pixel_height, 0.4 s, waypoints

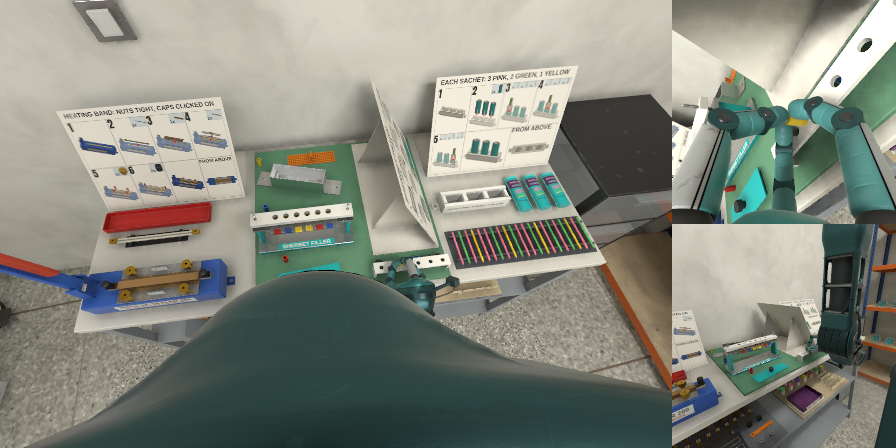R 173 751 288, -11 41 91, 4 91 -41, 5, tips 0 -4 147, 12 7 151, -13 7 151. Base. Head -7 62. Camera 823, 0 88 47, 100 0 0

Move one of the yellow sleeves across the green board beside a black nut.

R401261072500499499502t500498500i501500500m499501500 E501500
